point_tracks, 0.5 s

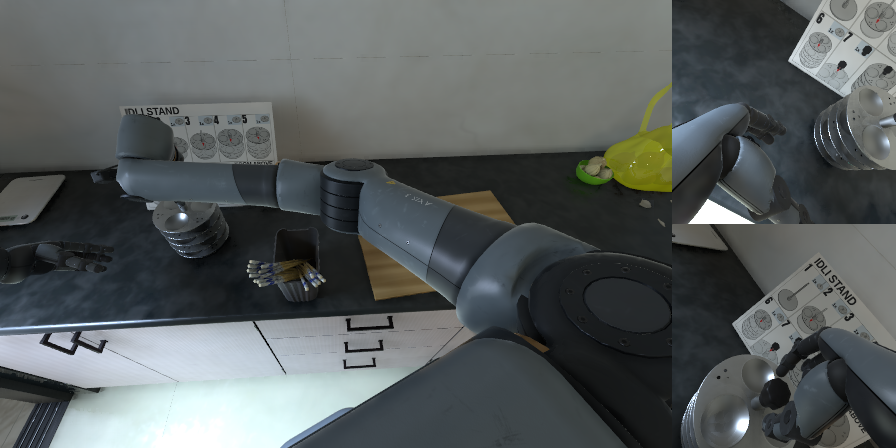R -374 -76 658, 1 63 77, -49 -67 55, 28, tips 17 16 123, 26 77 125, 6 44 74, -13 40 67. L -499 77 593, 81 25 54, 52 14 -84, 96, tips 17 13 122, 29 -106 123, 6 -107 125, -18 -107 121. Camera 657, 0 -64 -77
0: (149.7, 147.8, 0.565)
1: (178.0, 197.0, 0.645)
2: (174.4, 184.6, 0.672)
3: (0.017, 0.016, 0.123)
4: (0.026, 0.077, 0.125)
5: (0.006, 0.044, 0.074)
6: (-0.013, 0.040, 0.067)
10: (19.5, 248.3, 0.528)
11: (93.9, 266.9, 0.544)
12: (104.2, 253.2, 0.642)
13: (0.017, 0.013, 0.122)
14: (0.029, -0.106, 0.123)
15: (0.006, -0.107, 0.125)
16: (-0.018, -0.107, 0.121)

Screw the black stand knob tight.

0: (149.4, 147.5, 0.568)
1: (184.3, 192.6, 0.656)
2: (167.3, 188.4, 0.665)
4: (0.026, 0.076, 0.125)
5: (0.006, 0.044, 0.075)
6: (-0.013, 0.041, 0.067)
10: (19.7, 248.3, 0.529)
11: (94.1, 266.8, 0.545)
12: (104.4, 253.2, 0.642)
